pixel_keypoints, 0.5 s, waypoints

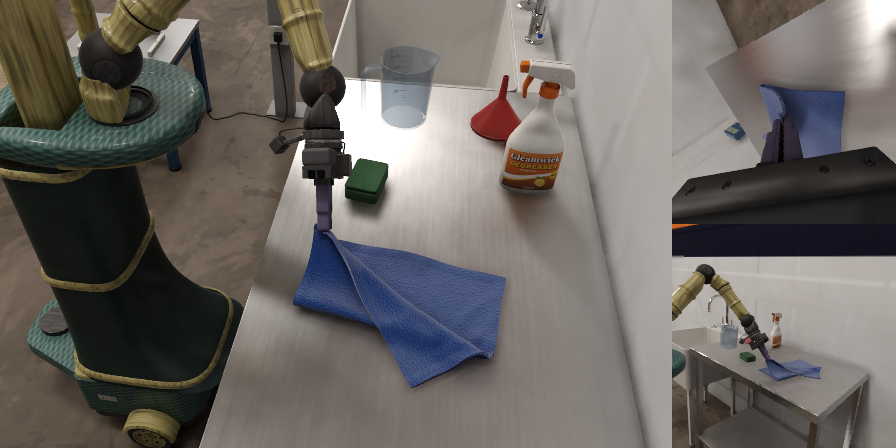R -19 -2 1079, 1 100 6, 20 -6 98, 3. Camera 823, 0 -73 -68

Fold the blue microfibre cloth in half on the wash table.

R492414560491516556493516550
